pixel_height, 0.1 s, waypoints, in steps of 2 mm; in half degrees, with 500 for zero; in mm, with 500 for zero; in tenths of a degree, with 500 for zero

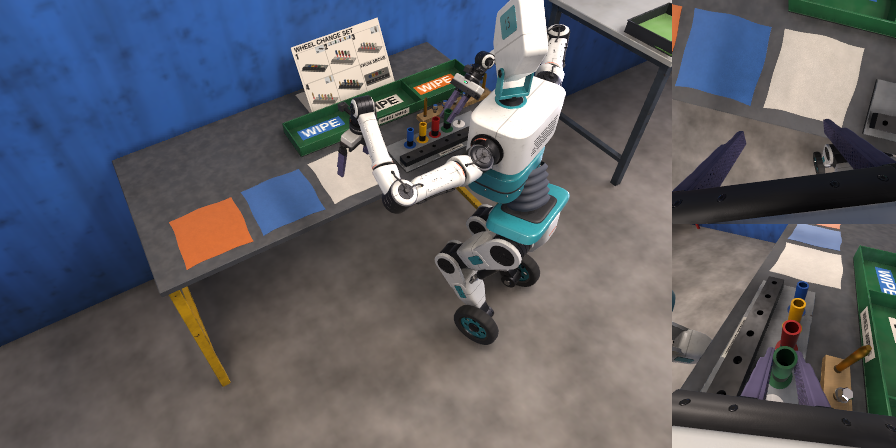R 332 1372 1720, -58 70 -42, -58 1 82, 31. L -43 1245 1355, -16 98 13, 64 0 76, 128. Base. Camera 2264, -6 76 65, 100 8 0

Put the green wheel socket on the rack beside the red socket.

R445117444500500500490 L353160509500500499500 B500500500
